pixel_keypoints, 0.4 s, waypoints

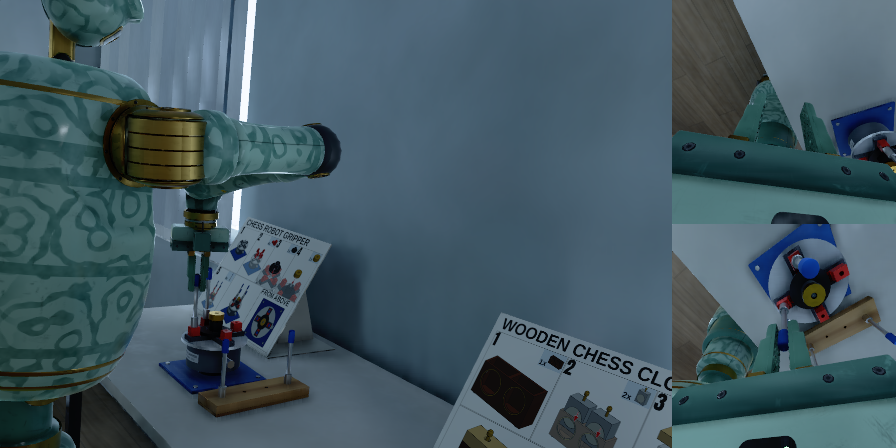R -282 123 1369, -9 99 13, 95 4 32, 11. L -529 78 1523, -10 99 14, 100 9 3, 42. Base. Camera 528, 10 -99 -13

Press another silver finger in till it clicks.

R366500500356587501367587498 L269471500 B500500500
